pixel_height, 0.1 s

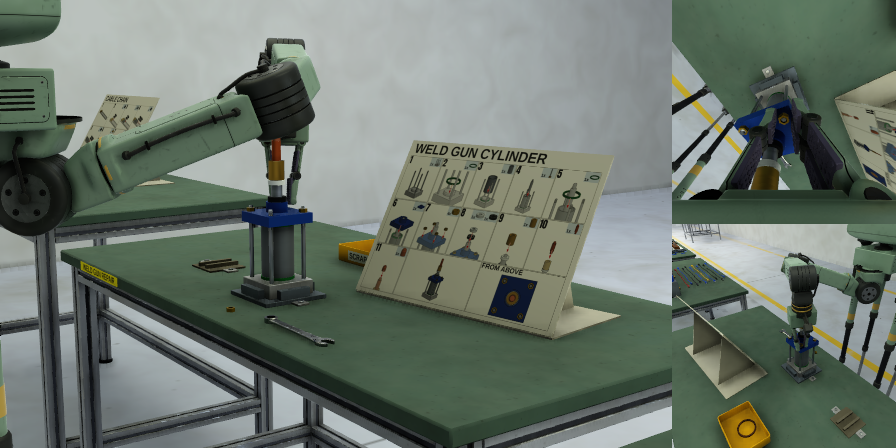R -97 234 1710, -2 99 -14, 98 5 19, 19. Base. Camera 408, 0 17 99, 100 0 0

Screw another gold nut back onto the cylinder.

R280194174501439509500 B500500500
